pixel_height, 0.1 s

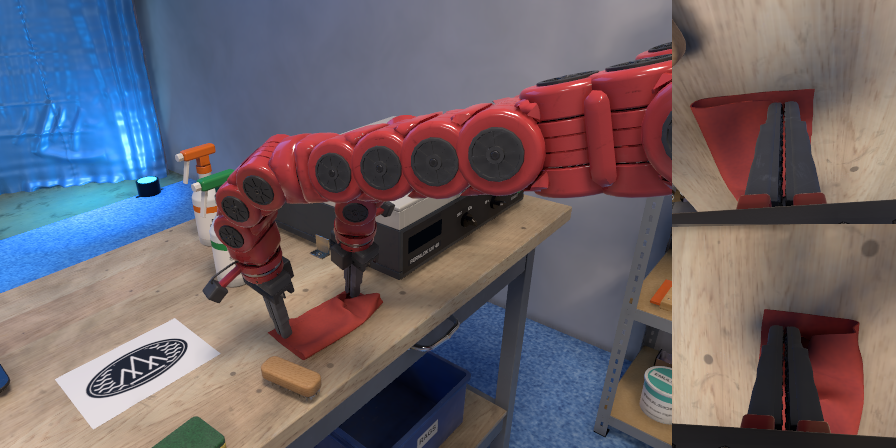R 4 531 812, -5 94 33, 66 28 -70, 2. L -115 534 705, 11 97 20, -69 -7 72, 2. Camera 553, -2 44 90, 100 5 0

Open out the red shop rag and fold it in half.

R352289020500500500503 L283327018503501502503
